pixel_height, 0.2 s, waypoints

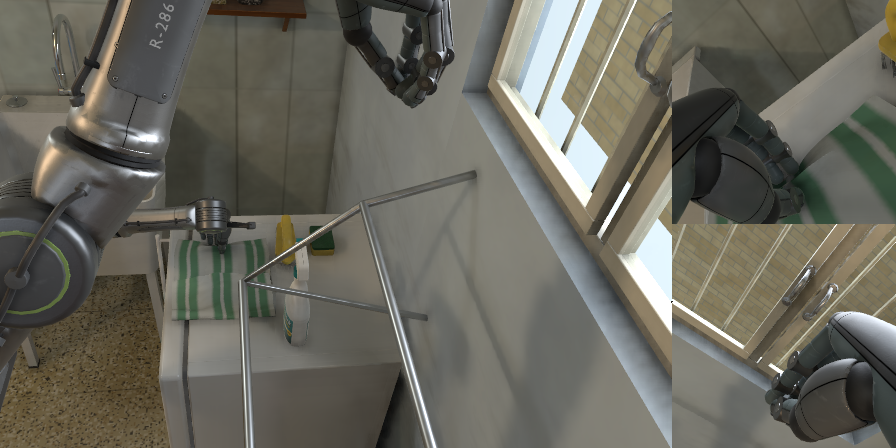R 90 270 514, 27 96 4, 95 -28 14, 0, tips 18 54 146, 27 61 150, 5 59 148, -15 61 145, -33 63 130. L -192 1170 1167, -1 100 3, 11 3 -99, 13, tips 18 -39 148, 25 -70 149, 5 -70 149, -15 -68 145, -33 -73 130. Camera 1190, 7 67 74, 99 -11 0

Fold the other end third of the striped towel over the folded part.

R397078920500500500501t503524489i496483492m500494497r500500500l500500500 L221245018500500500491t500495500i500506500m500506500r500505500l500505500
